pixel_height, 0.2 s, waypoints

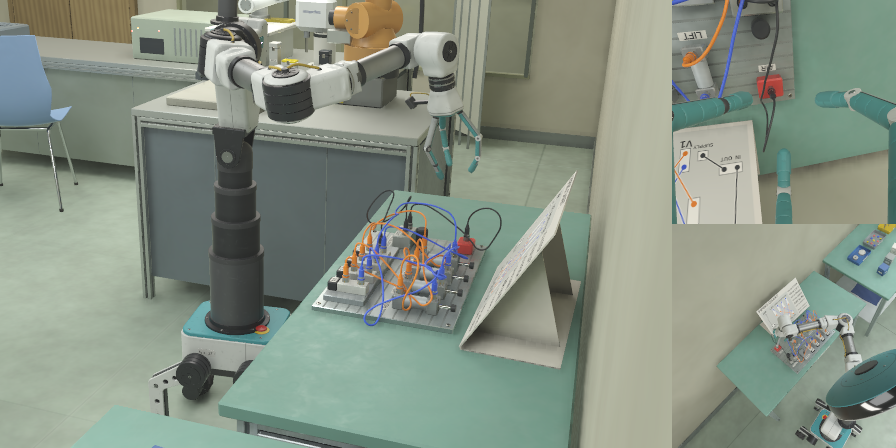R 296 565 1878, 21 97 11, 77 -24 59, 69, tips 0 -41 199, 35 21 199, -35 20 199. Base. Camera 787, 1 36 93, 100 -3 0

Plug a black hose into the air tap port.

R426161229500500501501t500500500i500500500m500500500 B500500500
